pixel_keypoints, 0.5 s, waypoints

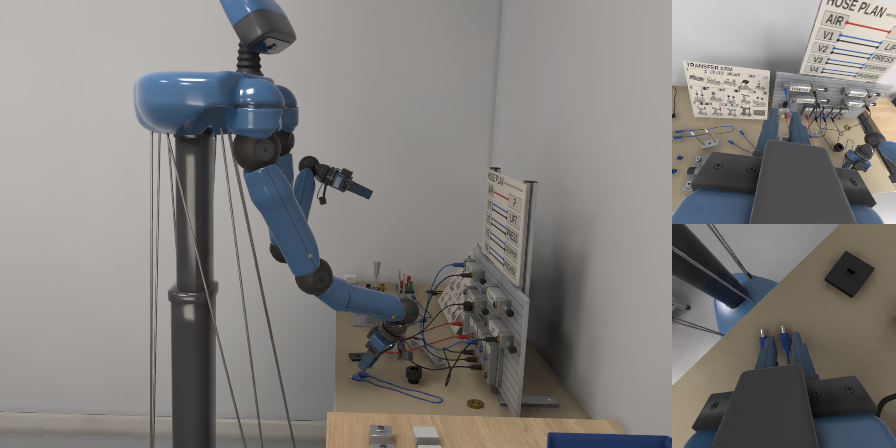R 89 414 1992, -48 76 44, 56 -12 82, 24. L 110 -103 2307, 90 42 -7, -15 16 -98, 19. Base. Camera 785, 3 -98 -17

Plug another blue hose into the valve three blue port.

R549675502524720500533713504 L499432500 B500500500
